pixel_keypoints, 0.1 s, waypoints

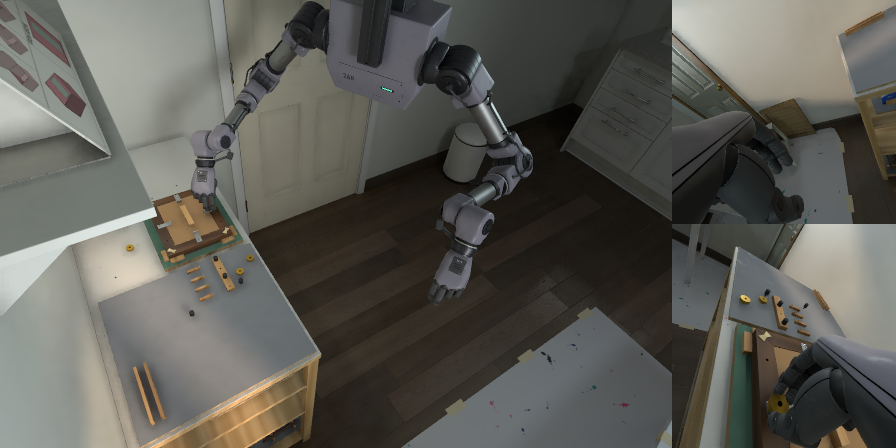R -439 -70 1487, -7 69 72, 1 72 -69, 17, tips 15 30 124, 22 63 125, 5 61 125, -12 41 58, -27 38 54. L 274 185 1140, -9 67 73, 47 -62 63, 34, tips 15 -23 124, 23 -71 125, 5 -71 125, -11 -40 66, -27 -38 60. Base. Camera 1142, 8 -67 -73

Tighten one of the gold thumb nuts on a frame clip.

R372431500378467496375473504t501510497i499494498m500495498r500500498l500501498 L611560500603588502595612498t500500500i500500500m500500499r500500500l500500499 B500500500
